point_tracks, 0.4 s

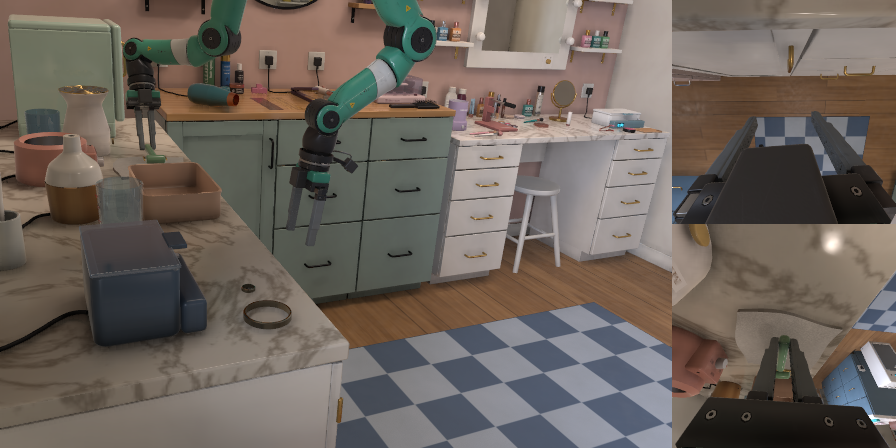R -479 -201 1583, 12 99 -8, 90 -7 43, 15. L -73 17 1291, -20 94 27, -50 -34 80, 80. Base. Camera 1349, 7 -93 -35
0: (142.1, 98.1, 1.593)
1: (139.4, 144.1, 1.575)
2: (153.6, 143.9, 1.591)
10: (310.8, 175.5, 1.258)
11: (289.1, 222.9, 1.331)
12: (310.8, 239.8, 1.251)
base: (0.000, 0.000, 0.000)

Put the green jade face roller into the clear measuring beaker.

0: (144.4, 80.5, 1.556)
1: (137.7, 127.0, 1.538)
2: (148.5, 128.7, 1.556)
10: (310.9, 175.5, 1.258)
11: (289.1, 222.9, 1.331)
12: (310.9, 239.8, 1.251)
